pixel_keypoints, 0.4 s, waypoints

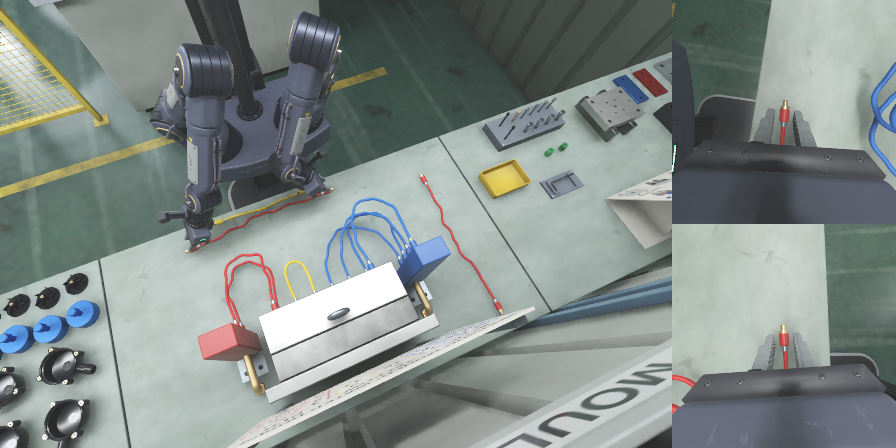R -435 53 1016, -46 54 71, -44 -83 34, 26. L -38 -127 1094, 44 13 89, 45 83 -34, 26. Base. Camera 1019, 1 -38 -92

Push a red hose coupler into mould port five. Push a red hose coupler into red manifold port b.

R366502540362542538357523537 L469437539490457535485442535 B500500500
